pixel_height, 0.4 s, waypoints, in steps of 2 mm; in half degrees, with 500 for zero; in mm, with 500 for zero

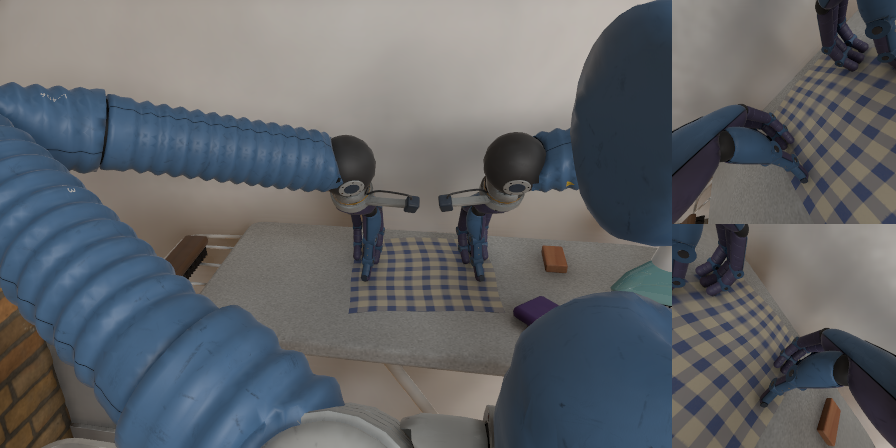R 219 512 863, 0 100 -3, -7 3 100, 42, tips 14 13 144, 23 69 142, 6 70 142, -10 71 137. L 39 512 873, 0 100 -3, -21 -3 -98, 42, tips 15 -12 144, 23 -69 142, 5 -69 142, -11 -71 137. Camera 1407, -2 44 90, 100 3 0

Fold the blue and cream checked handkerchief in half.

R474265446500500500501t502500500i500502501m500500500r500500500 L367266445500500500492t501492500i500506500m501506500r500500500
